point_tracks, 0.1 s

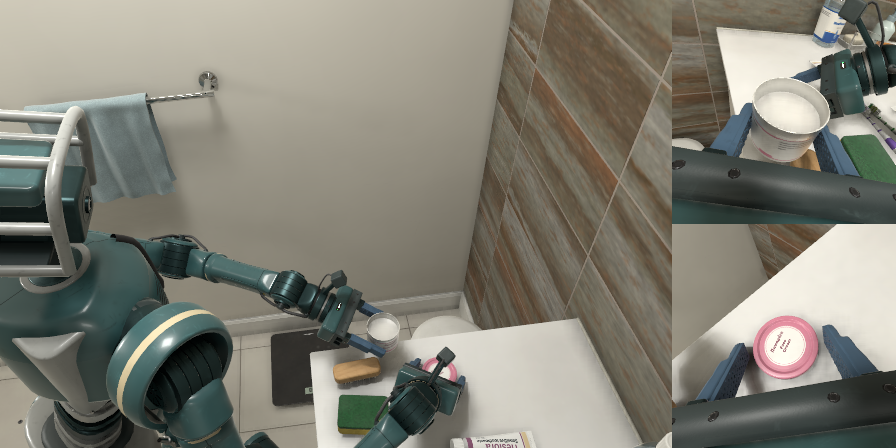R 204 297 1075, 38 -4 92, 89 29 -36, 82. L 95 222 1067, 90 44 -1, -34 68 -64, 62. Camera 1002, -6 -70 -71
0: (423.4, 391.9, 0.965)
1: (413.4, 362.6, 1.093)
2: (462.3, 382.2, 1.057)
10: (328.4, 308.3, 1.068)
11: (376.8, 352.6, 1.041)
12: (388.6, 318.8, 1.094)

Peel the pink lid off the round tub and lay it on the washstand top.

0: (422.8, 390.5, 0.958)
1: (412.7, 361.2, 1.087)
2: (462.0, 380.9, 1.050)
10: (328.3, 308.2, 1.068)
11: (377.6, 350.2, 1.044)
12: (387.9, 320.7, 1.090)
